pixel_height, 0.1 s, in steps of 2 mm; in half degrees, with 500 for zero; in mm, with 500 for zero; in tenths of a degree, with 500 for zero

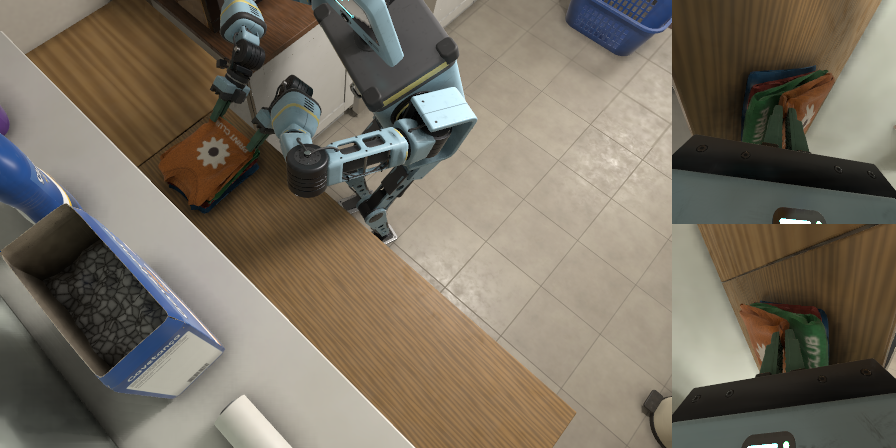R -338 1139 826, -53 65 -55, 42 76 49, 6. L -223 1139 724, -63 64 -44, -43 -76 -49, 6. Base. Camera 2134, 2 92 39, 100 -2 0

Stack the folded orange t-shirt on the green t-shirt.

R216116498500500500498 L252145498500500500498 B500500500
